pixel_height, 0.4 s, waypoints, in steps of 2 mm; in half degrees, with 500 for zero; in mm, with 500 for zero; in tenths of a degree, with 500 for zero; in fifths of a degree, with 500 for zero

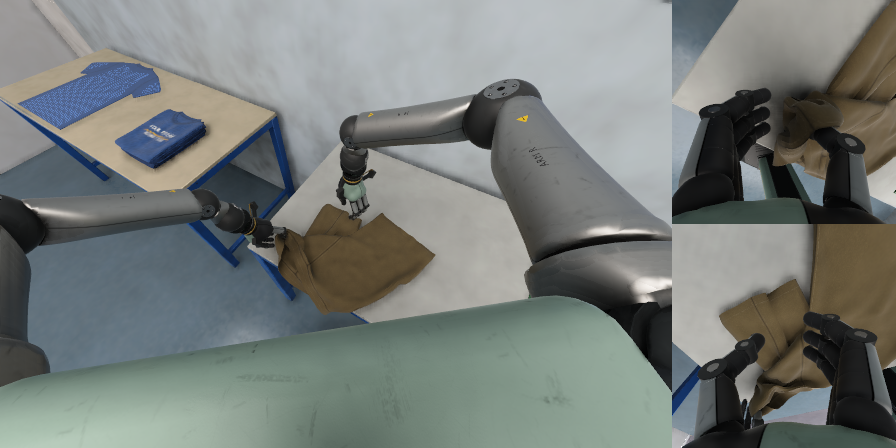R 50 649 473, 0 100 0, 65 0 -76, 45, tips 0 -32 145, 23 30 147, 0 30 146, -23 31 147. L -215 714 384, 30 92 24, 94 -33 10, 32, tips 0 26 145, 23 -23 147, 0 -24 146, -23 -23 146. Base. Head -8 58. Camera 1571, 0 85 53, 100 0 0

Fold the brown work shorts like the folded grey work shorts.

R337202440500466499501t500500500i500500500m500500500r500500500 L275237429500500500499t500499500i500500500m500500500r500500501
